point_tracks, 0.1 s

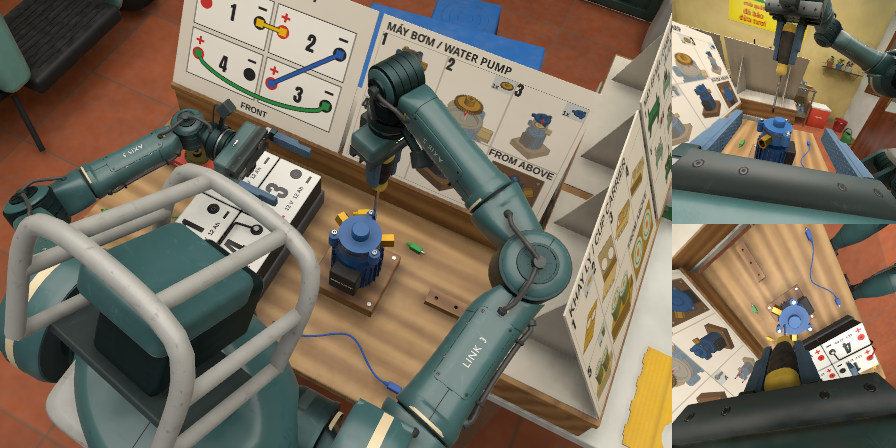R 73 -82 1026, -3 53 85, -74 55 -38, 29. L -85 -87 1130, 88 42 -22, -47 74 -48, 110. Base. Camera 1163, 3 -52 -85
0: (388.4, 122.8, 0.924)
1: (391.2, 164.3, 1.035)
2: (369.6, 180.2, 1.017)
10: (229.6, 147.4, 1.156)
11: (268.0, 200.3, 1.099)
12: (304.9, 148.8, 1.161)
base: (0.000, 0.000, 0.000)

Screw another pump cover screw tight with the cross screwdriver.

0: (388.7, 121.0, 0.927)
1: (384.5, 166.5, 1.033)
2: (377.2, 174.2, 1.025)
10: (229.6, 147.4, 1.156)
11: (268.0, 200.3, 1.099)
12: (304.8, 148.9, 1.162)
